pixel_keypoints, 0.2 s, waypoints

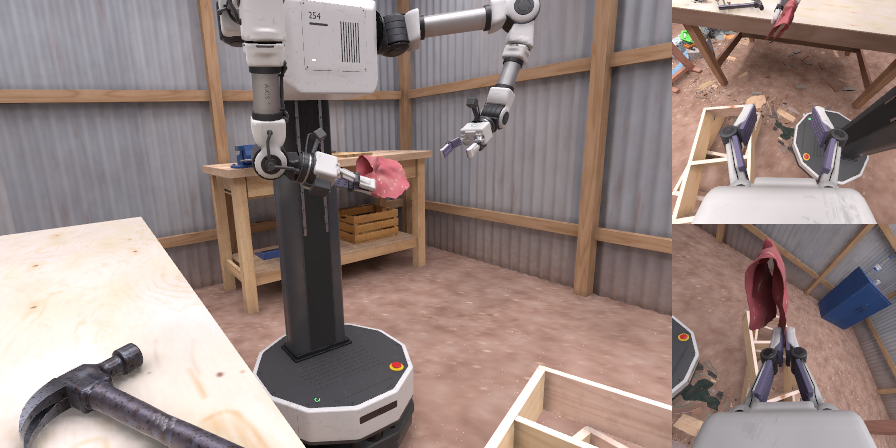R 68 -83 871, 91 21 35, 41 -42 -81, 2. L 336 -198 1120, -66 58 -47, -65 -13 75, 70. Camera 1035, -6 -97 -22

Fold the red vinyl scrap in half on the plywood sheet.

R474416492525444479528438486 L640362500605392500633392500
